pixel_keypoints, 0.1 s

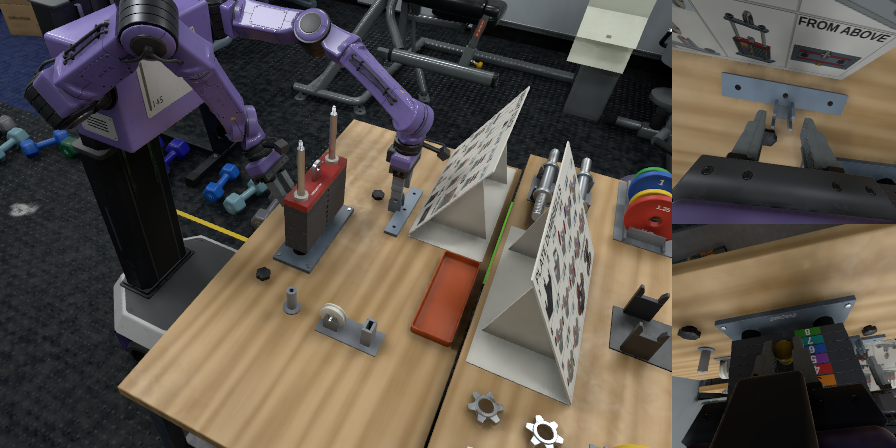R -116 -65 1214, 48 78 40, 44 -60 66, 24. L 167 -92 1285, -5 72 69, -45 60 -66, 46. Base. Camera 1631, 5 -72 -69

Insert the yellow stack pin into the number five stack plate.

R427397500450463506454456493 L570388500 B500500500
